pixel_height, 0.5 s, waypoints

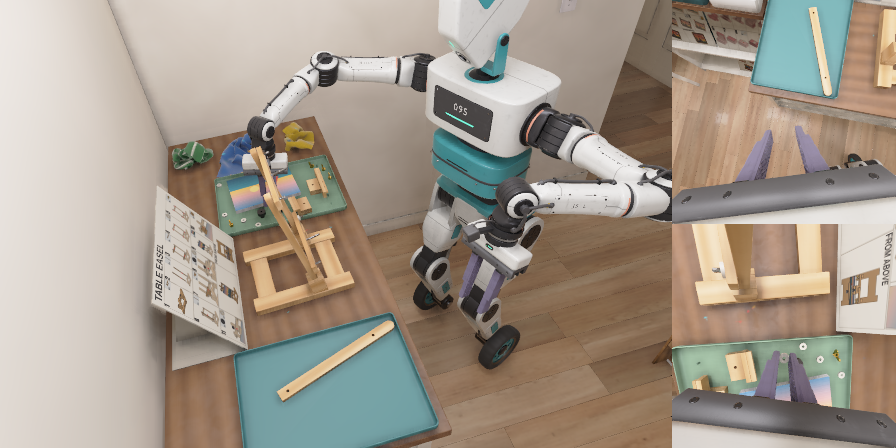R -289 951 1119, -8 100 -4, -100 -8 -5, 17. L 226 834 617, -21 97 -15, -55 0 83, 42. Base. Camera 1042, -6 69 72, 100 9 0

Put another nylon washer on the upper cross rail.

R278177181480557521496 L473298208 B500500500
